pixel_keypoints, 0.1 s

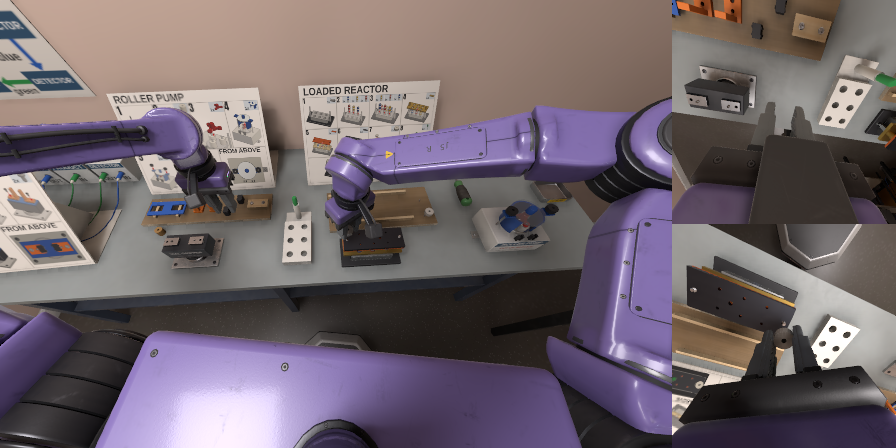R 29 13 552, 0 52 86, -80 51 -31, 25. L -274 -44 564, 0 52 85, 100 -6 4, 25. Base. Head 5 59. Camera 620, 0 -52 -85

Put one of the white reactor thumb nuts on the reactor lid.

R513463511517501507504513511 L365420500 B500500500
